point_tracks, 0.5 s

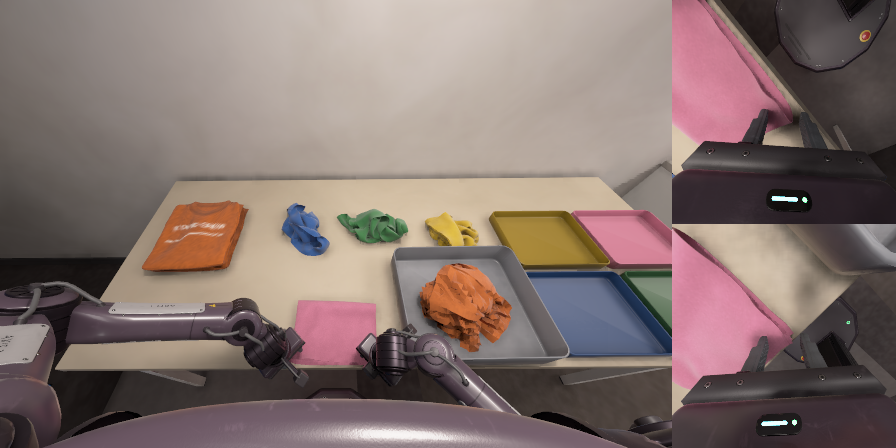R 97 377 656, -9 56 82, 70 63 -35, 45. L -124 367 667, 11 56 82, -70 63 -33, 45. Base. Head 0 50. Camera 762, -1 -64 -77
0: (381.4, 356.7, 0.557)
1: (361.8, 351.5, 0.668)
2: (379.7, 371.3, 0.645)
10: (277.0, 350.0, 0.568)
11: (281.1, 365.0, 0.656)
12: (299.0, 346.0, 0.677)
base: (0.000, 0.000, 0.000)
head: (0.001, 0.874)

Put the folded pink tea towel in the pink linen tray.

0: (381.2, 357.2, 0.560)
1: (362.3, 352.7, 0.669)
2: (378.5, 370.7, 0.648)
10: (277.5, 351.4, 0.571)
11: (282.3, 365.0, 0.660)
12: (298.6, 347.7, 0.680)
base: (0.000, 0.000, -0.001)
